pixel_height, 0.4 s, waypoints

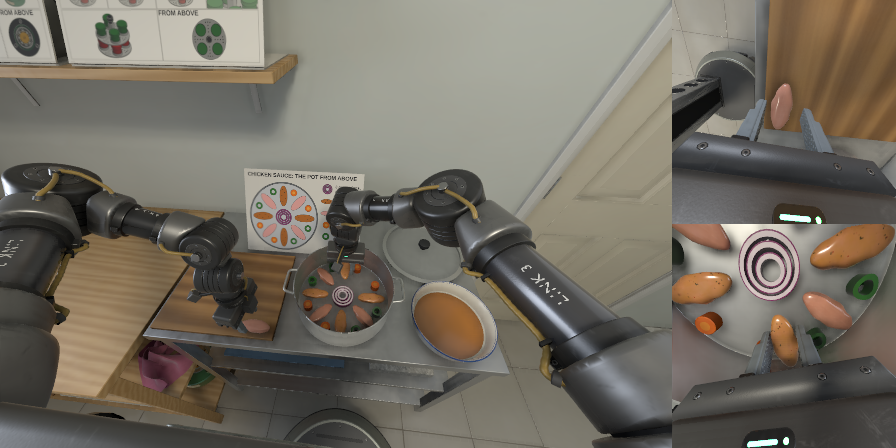R 30 628 427, 0 100 0, -100 0 9, 32. L -240 607 258, 0 100 0, 19 0 98, 48. Base. Camera 670, 0 70 72, 100 0 0

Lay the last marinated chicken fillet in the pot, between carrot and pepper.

R344270038500500500494 L248319058500498500500 B500500500
